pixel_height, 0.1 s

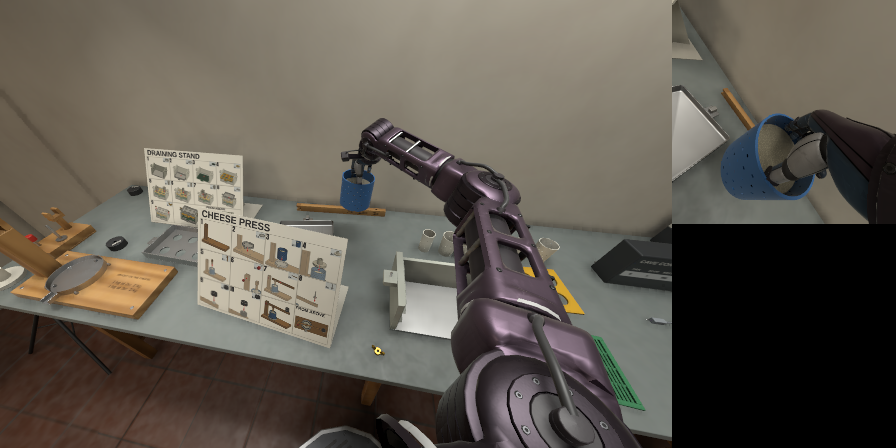R 69 375 616, 0 100 0, -17 0 98, 70, tips 18 8 107, 18 92 103, 2 89 107, -12 87 103, -15 27 58. Base. Head -30 42. Camera 636, 0 67 74, 100 0 0

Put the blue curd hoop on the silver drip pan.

R357180264500500500511t507462486i501510495m498514495r497513495l500500500 B508521496
